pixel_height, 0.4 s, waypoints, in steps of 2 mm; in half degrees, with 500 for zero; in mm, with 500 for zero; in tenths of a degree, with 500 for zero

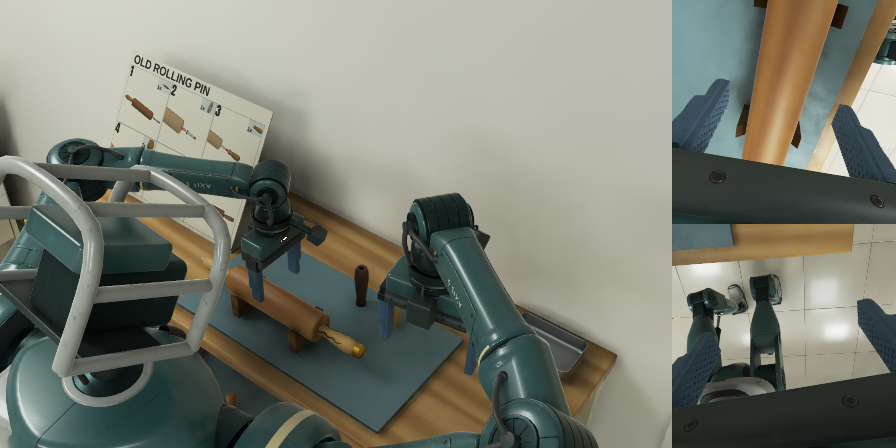R 116 796 726, 0 100 0, 87 0 -50, 110. L -110 978 1049, 0 100 0, -63 0 -78, 82. Base. Camera 1957, 0 63 78, 100 1 0

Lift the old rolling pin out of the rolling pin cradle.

R427345581 L277295470500500500497 B500500500
